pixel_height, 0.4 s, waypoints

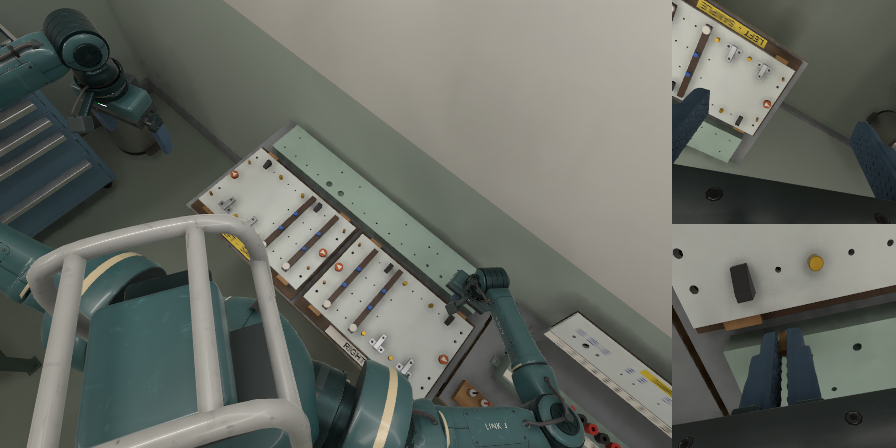R 423 993 215, 2 100 1, -75 1 66, 7. L -319 603 430, 0 100 0, -92 0 39, 110. Base. Camera 1047, 8 91 40, 100 -9 0

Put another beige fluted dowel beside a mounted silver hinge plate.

R438356051500500501493 L138134444 B500500500
